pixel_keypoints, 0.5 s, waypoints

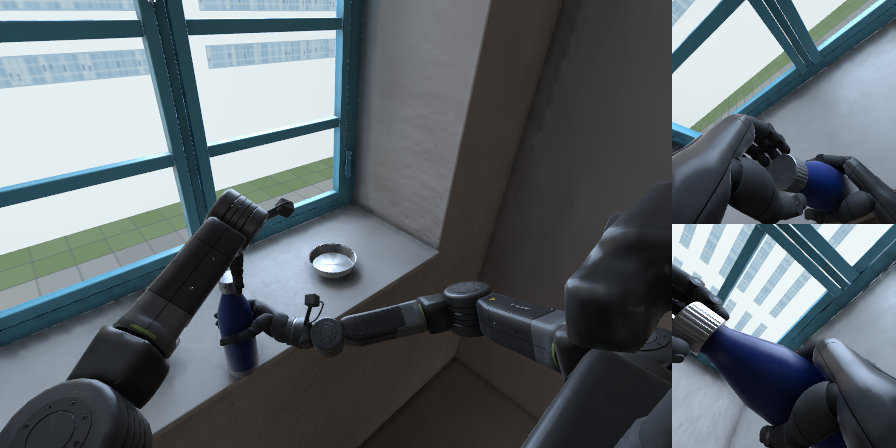R -237 215 754, -91 21 -36, -41 -49 77, 49, tips 14 7 125, 21 75 125, 4 69 126, -13 73 122, -28 96 107. L -210 112 700, -2 85 53, 70 39 -60, 48, tips 16 -15 125, 21 -78 126, 4 -78 126, -12 -78 122, -27 -80 109. Camera 726, 2 -85 -53

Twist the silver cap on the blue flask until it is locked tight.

R445638473386661515390631505t499524499i500486498m500495498r500493498l500498501 L383507501410586526375582476t501500500i500499500m500500500r500500500l500500500
